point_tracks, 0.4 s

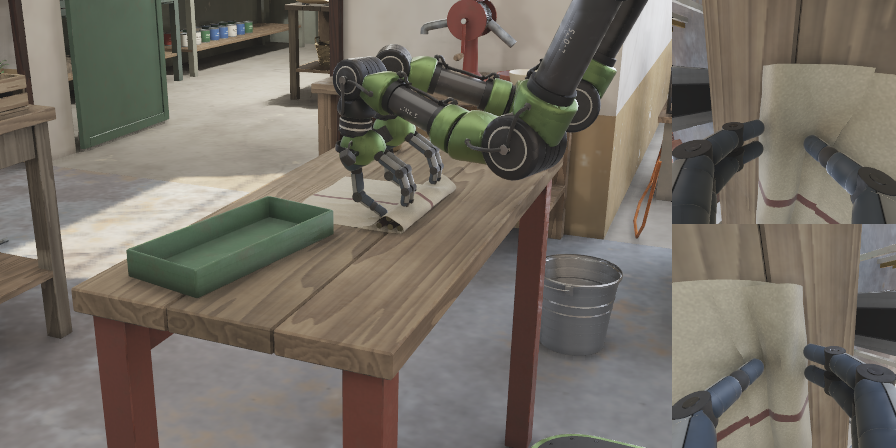R 170 -84 1699, 51 86 4, 74 -42 -53, 38, tips 0 -28 146, 12 27 147, -12 27 147. L 104 -38 1571, 51 86 4, -74 42 52, 38, tips 0 28 145, 12 -27 147, -12 -27 147. Base. Camera 511, -1 -94 -33
0: (390.1, 128.2, 1.694)
1: (409.4, 187.1, 1.714)
2: (432.8, 174.0, 1.683)
3: (0.000, -0.028, 0.146)
4: (0.012, 0.027, 0.147)
5: (-0.012, 0.027, 0.147)
10: (358.7, 145.9, 1.566)
11: (379.9, 209.2, 1.586)
12: (404.6, 195.6, 1.556)
13: (0.000, 0.028, 0.145)
14: (0.012, -0.027, 0.147)
15: (-0.012, -0.027, 0.147)
base: (0.000, 0.000, 0.000)

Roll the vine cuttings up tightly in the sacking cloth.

0: (387.0, 128.7, 1.697)
1: (406.2, 187.4, 1.718)
2: (429.6, 174.5, 1.687)
3: (0.000, -0.029, 0.146)
10: (355.4, 146.4, 1.569)
11: (376.5, 209.7, 1.590)
12: (401.4, 195.9, 1.559)
